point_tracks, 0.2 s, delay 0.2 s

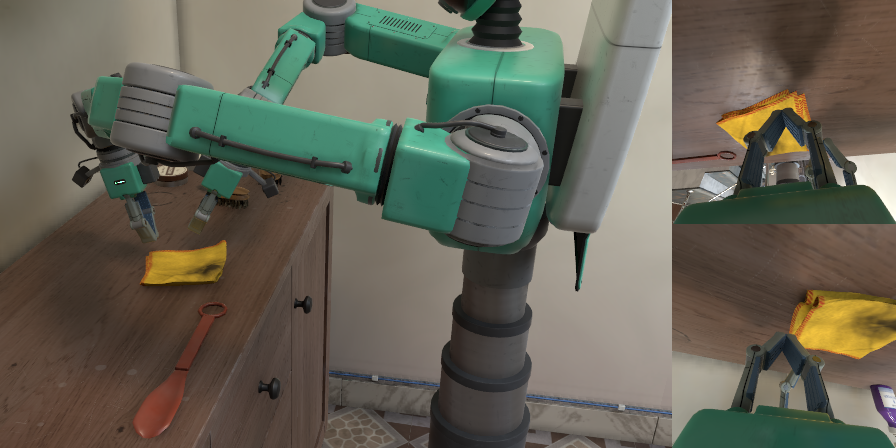R -237 2 1240, -50 79 36, -2 40 -92, 0. L -308 18 1198, 23 89 38, 2 -40 92, 0. Base. Camera 1390, 2 -92 -40
0: (226.9, 166.5, 1.197)
1: (196.9, 221.9, 1.249)
2: (194.6, 226.6, 1.231)
10: (122.4, 166.7, 1.152)
11: (149.2, 231.7, 1.207)
12: (146.0, 236.7, 1.189)
base: (0.000, 0.000, 0.000)

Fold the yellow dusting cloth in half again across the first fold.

0: (224.2, 174.0, 1.200)
1: (194.3, 229.0, 1.252)
2: (192.0, 233.8, 1.233)
10: (118.2, 174.2, 1.156)
11: (149.9, 237.3, 1.210)
12: (146.8, 242.4, 1.192)
